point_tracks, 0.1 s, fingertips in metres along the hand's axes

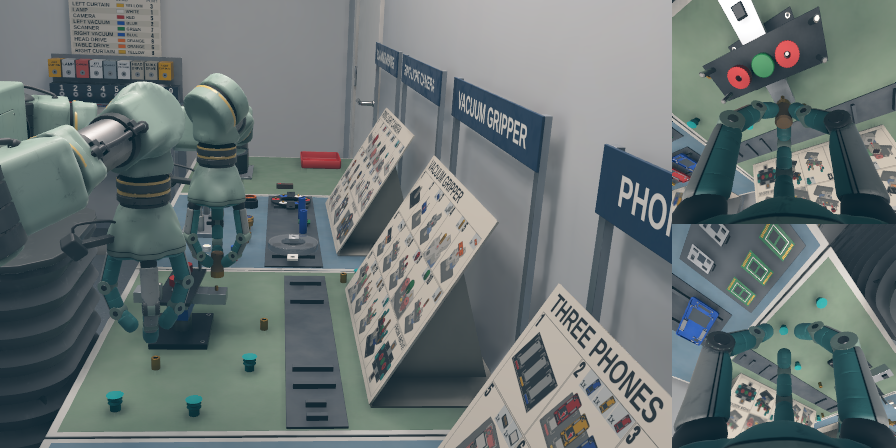R -222 117 889, -4 96 29, -29 -29 91, 29, tips 0 -23 146, 20 11 146, -19 12 147. L -187 51 1175, -4 96 29, -13 -30 95, 14, tips 0 15 147, 13 -8 146, -14 -8 146. Base. Camera 523, 4 -96 -28
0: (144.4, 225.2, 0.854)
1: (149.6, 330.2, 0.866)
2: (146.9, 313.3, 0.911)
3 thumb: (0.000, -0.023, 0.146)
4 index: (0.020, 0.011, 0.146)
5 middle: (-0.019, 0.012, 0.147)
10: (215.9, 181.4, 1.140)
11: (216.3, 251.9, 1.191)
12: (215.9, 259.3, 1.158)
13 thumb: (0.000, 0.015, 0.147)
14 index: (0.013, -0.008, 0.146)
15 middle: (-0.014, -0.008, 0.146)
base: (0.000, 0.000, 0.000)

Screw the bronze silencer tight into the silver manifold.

0: (144.4, 224.8, 0.855)
1: (149.6, 329.8, 0.867)
2: (146.8, 312.9, 0.912)
3 thumb: (0.000, -0.022, 0.146)
10: (215.4, 186.4, 1.141)
11: (216.0, 258.2, 1.185)
12: (215.8, 262.6, 1.166)
13 thumb: (0.000, 0.004, 0.141)
14 index: (-0.001, 0.000, 0.139)
15 middle: (0.000, 0.001, 0.138)
